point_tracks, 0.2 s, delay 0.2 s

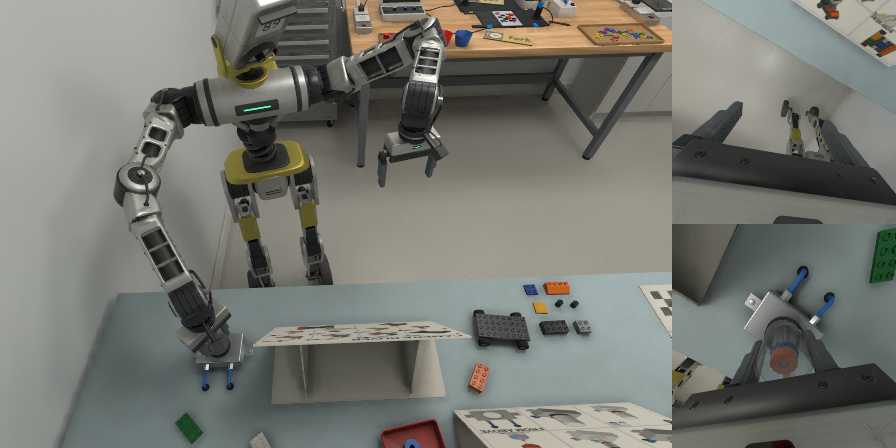R -295 287 907, 1 64 77, -59 63 -51, 55. L 166 -114 884, 1 63 77, -96 22 -17, 110. Base. Camera 958, -1 -63 -77
0: (200.1, 318.9, 0.815)
1: (225.8, 328.5, 0.926)
2: (202.7, 352.5, 0.888)
10: (412.1, 134.1, 0.791)
11: (378.9, 180.8, 0.873)
12: (429.6, 169.9, 0.895)
base: (0.000, 0.000, 0.000)

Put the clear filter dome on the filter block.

0: (199.8, 318.6, 0.817)
1: (227.5, 323.5, 0.936)
2: (200.1, 357.5, 0.883)
10: (412.0, 134.0, 0.791)
11: (378.8, 180.7, 0.873)
12: (429.5, 169.9, 0.895)
